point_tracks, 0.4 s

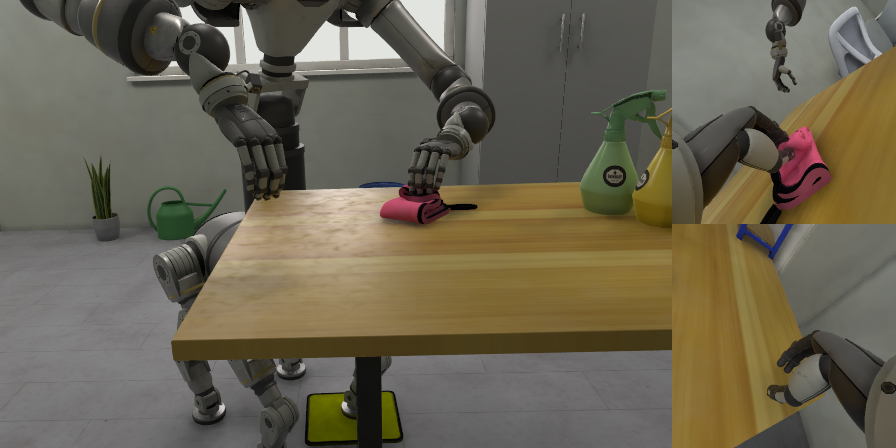R -98 -48 765, 3 95 30, 70 19 -69, 26, tips 13 20 105, 18 59 105, 4 59 105, -11 59 102, -23 60 92. L 144 -58 993, -29 94 -20, 52 33 79, 0, tips 14 -37 102, 17 -52 106, 3 -49 105, -11 -43 102, -23 -45 92. Camera 1030, -3 -95 -30
0: (255.4, 95.3, 0.729)
1: (251.5, 184.3, 0.781)
2: (272.7, 189.5, 0.749)
3: (0.013, 0.020, 0.105)
4: (0.018, 0.059, 0.105)
5: (0.004, 0.059, 0.105)
6: (-0.011, 0.059, 0.102)
7: (-0.023, 0.060, 0.092)
10: (435.2, 127.6, 1.017)
11: (420.0, 192.0, 1.000)
12: (415.3, 187.7, 0.985)
13: (0.014, -0.037, 0.102)
14: (0.017, -0.052, 0.106)
15: (0.003, -0.049, 0.105)
16: (-0.011, -0.043, 0.102)
17: (-0.023, -0.045, 0.092)

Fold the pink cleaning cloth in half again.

0: (255.5, 95.4, 0.729)
1: (251.6, 184.3, 0.781)
2: (272.9, 189.5, 0.749)
3: (0.013, 0.020, 0.104)
7: (-0.023, 0.061, 0.092)
10: (435.4, 125.3, 1.017)
11: (420.3, 189.9, 1.001)
12: (415.3, 185.2, 0.984)
13: (0.013, -0.031, 0.104)
14: (0.017, -0.049, 0.105)
16: (-0.011, -0.050, 0.102)
17: (-0.024, -0.051, 0.092)
